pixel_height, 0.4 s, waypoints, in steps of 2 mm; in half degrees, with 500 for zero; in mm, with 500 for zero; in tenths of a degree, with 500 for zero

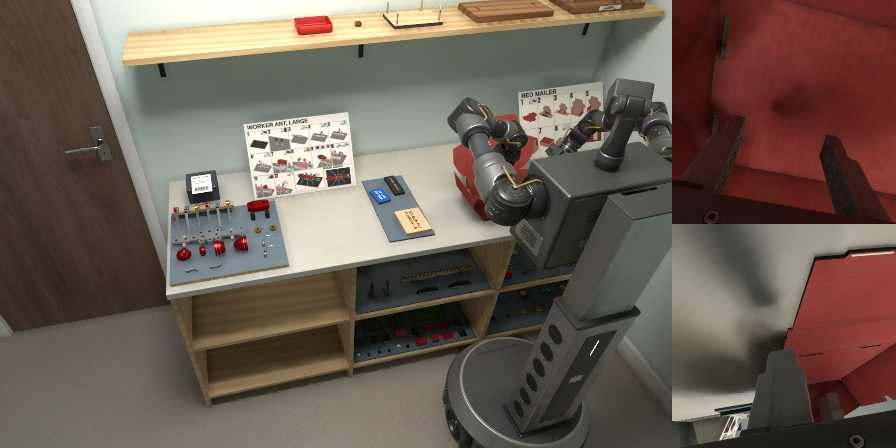R 861 1194 1663, -63 70 -33, 46 0 -89, 0. L 616 1184 1491, 0 100 0, 97 0 24, 60. Base. Camera 2037, 0 66 75, 100 0 0

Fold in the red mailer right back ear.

R532174413500499500500 L493204409500500500500 B500500500
